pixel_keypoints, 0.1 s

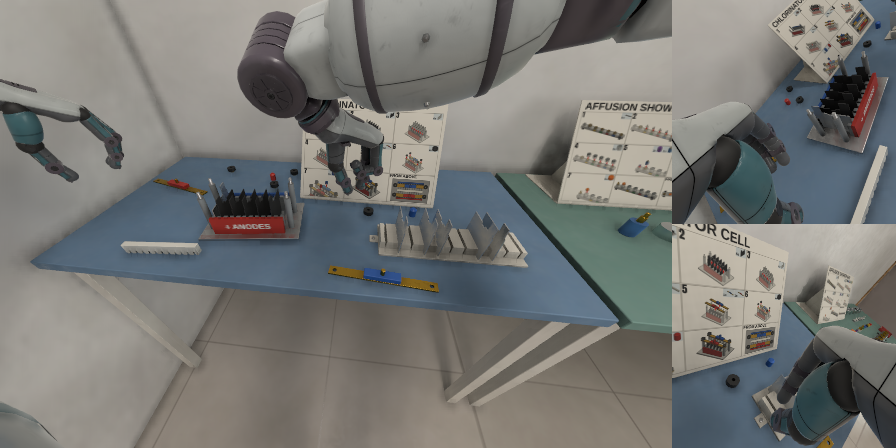R 40 -84 474, 6 71 70, 90 -35 28, 1, tips 22 43 153, 24 74 155, 9 54 92. L -507 -121 463, 0 76 65, -60 52 -61, 50, tips 22 -23 153, 30 -93 154, 6 -93 154. Camera 416, 0 -76 -65

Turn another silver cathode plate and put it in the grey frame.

R531356494523444491536441488t499501500i499499500m500500500 L206315501232422496278403504t500500500i500501500m500500500
